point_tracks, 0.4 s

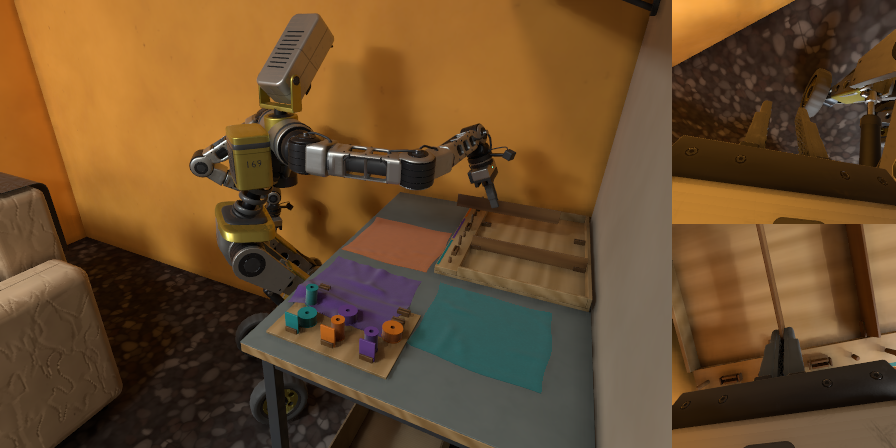R 470 -62 1217, 38 90 22, -47 39 -79, 3. L -273 60 1739, -12 84 52, 45 52 -73, 30. Base. Camera 1321, -1 -90 -44
0: (481.5, 164.2, 1.191)
1: (494.4, 200.6, 1.226)
2: (493.0, 203.3, 1.208)
10: (271.5, 213.0, 1.676)
11: (272.5, 240.5, 1.721)
12: (268.5, 234.1, 1.757)
base: (0.000, 0.000, 0.000)

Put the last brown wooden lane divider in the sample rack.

0: (505.1, 170.0, 1.195)
1: (516.7, 206.3, 1.230)
2: (515.8, 208.8, 1.214)
10: (271.6, 213.0, 1.676)
11: (272.5, 240.5, 1.721)
12: (268.5, 234.1, 1.757)
